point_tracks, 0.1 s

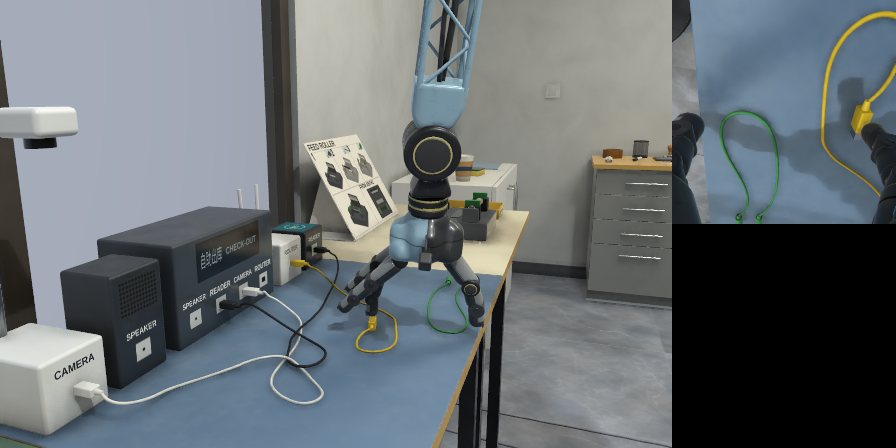R 143 141 954, 2 91 41, -98 -7 20, 148, tips 0 -87 176, 30 125 157, 0 84 178, -30 125 157. Camera 382, -1 -98 -21
0: (425.0, 243.2, 0.905)
1: (474.2, 313.6, 0.937)
2: (371.4, 303.7, 0.971)
3: (0.000, -0.087, 0.176)
4: (0.030, 0.125, 0.157)
5: (0.000, 0.084, 0.178)
6: (-0.030, 0.125, 0.157)

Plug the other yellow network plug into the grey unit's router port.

0: (425.9, 244.4, 0.908)
1: (474.0, 313.9, 0.944)
2: (371.6, 305.0, 0.972)
3: (0.000, -0.086, 0.176)
5: (0.000, 0.085, 0.178)
6: (-0.030, 0.124, 0.157)
